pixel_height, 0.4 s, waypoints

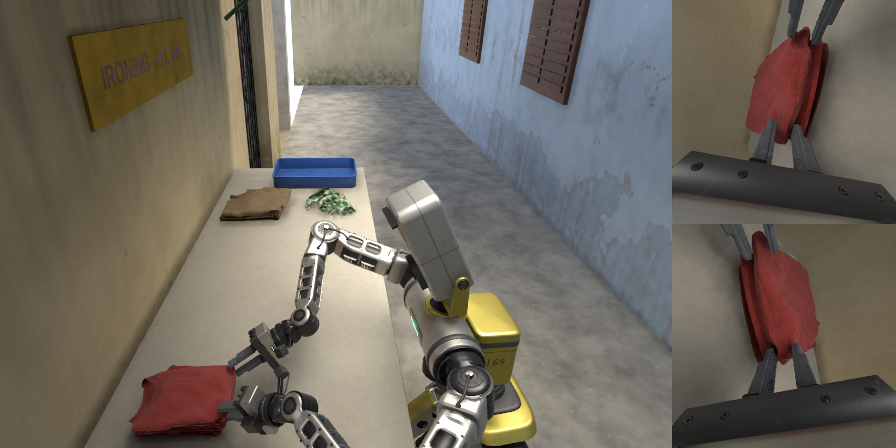R -259 851 876, -84 46 -30, -47 -88 -3, 22. L -252 852 738, -83 44 35, 47 88 2, 22. Base. Camera 923, 0 45 89, 100 1 0

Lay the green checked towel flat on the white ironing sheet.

R252357092500500499500 L244407090500500499500 B500500500
